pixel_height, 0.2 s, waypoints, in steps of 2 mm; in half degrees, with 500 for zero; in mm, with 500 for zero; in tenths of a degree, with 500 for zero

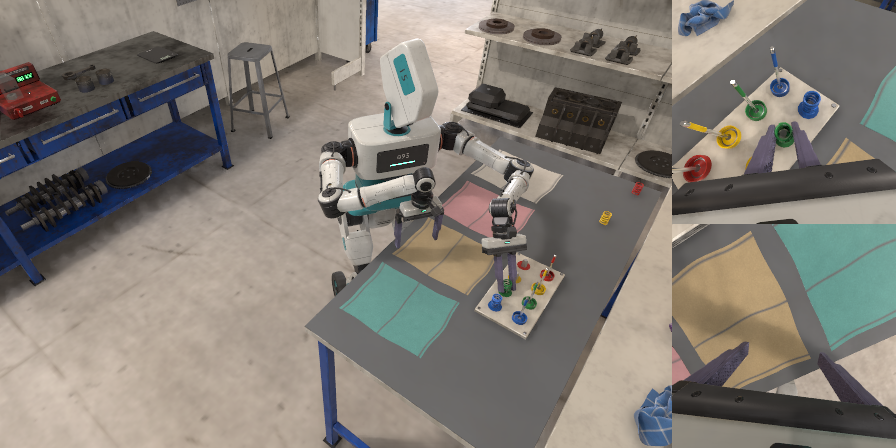R 253 1131 1150, 0 100 0, -97 0 -26, 128. L 524 1171 965, 9 82 -57, -99 0 -16, 29. Base. Camera 2052, -2 67 74, 100 2 0

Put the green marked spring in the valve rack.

R415239461 L506286440500501500519 B500500500
